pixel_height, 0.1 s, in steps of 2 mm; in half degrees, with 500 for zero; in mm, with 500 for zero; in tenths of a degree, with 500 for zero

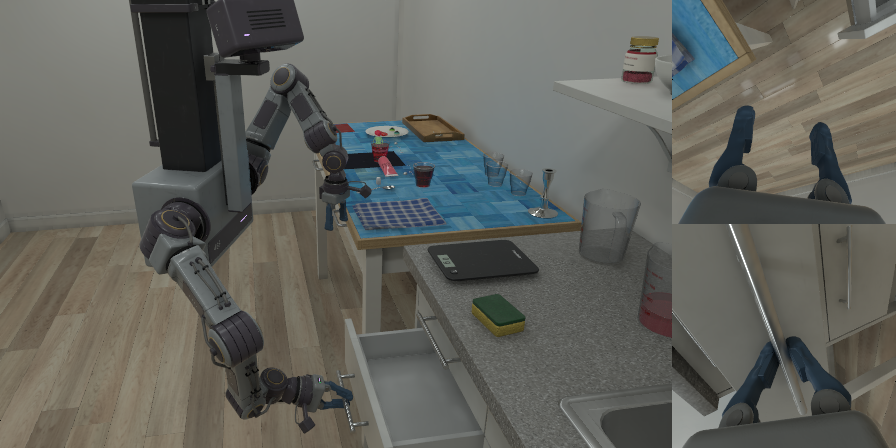R 10 895 1009, 93 35 14, -34 94 -5, 5. L -7 625 1409, 0 100 0, -55 0 -83, 58. Base. Camera 1546, -1 41 91, 100 1 0

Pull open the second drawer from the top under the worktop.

R327400326500500500495 L335220460500500500500 B500500500
